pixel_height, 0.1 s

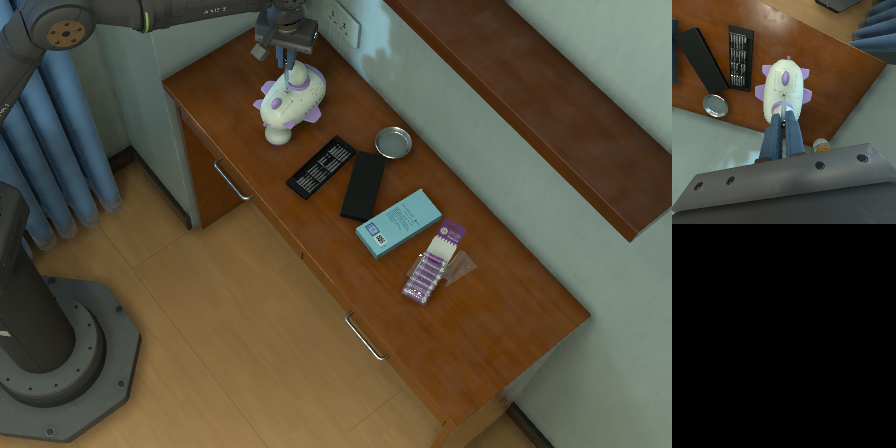R -34 1472 1092, 0 100 0, -96 0 27, 7. Camera 1701, 4 89 45, 100 -4 0

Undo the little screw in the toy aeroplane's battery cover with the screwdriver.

R286062225500500500493
